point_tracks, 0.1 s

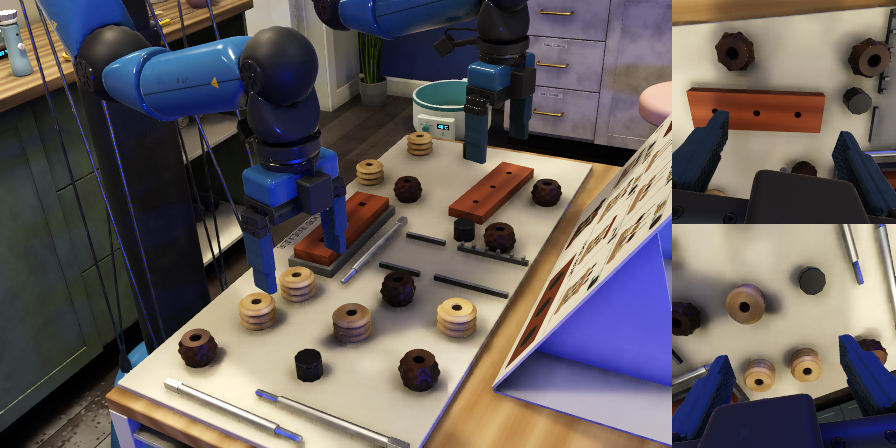R -39 40 809, 7 86 50, -71 39 -58, 94. L 235 -120 1045, 7 86 50, -72 39 -58, 94. Base. Camera 559, -7 -86 -50
0: (289.1, 161.7, 0.749)
1: (336.3, 237.8, 0.842)
2: (260.7, 280.9, 0.776)
10: (500.9, 59.4, 0.985)
11: (473.4, 153.6, 1.012)
12: (519.5, 127.7, 1.078)
base: (0.000, 0.000, 0.000)

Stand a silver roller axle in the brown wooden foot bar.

0: (289.4, 162.1, 0.749)
1: (336.5, 238.2, 0.842)
2: (260.9, 281.3, 0.776)
10: (501.1, 59.7, 0.985)
11: (482.1, 149.1, 1.024)
12: (512.0, 132.3, 1.067)
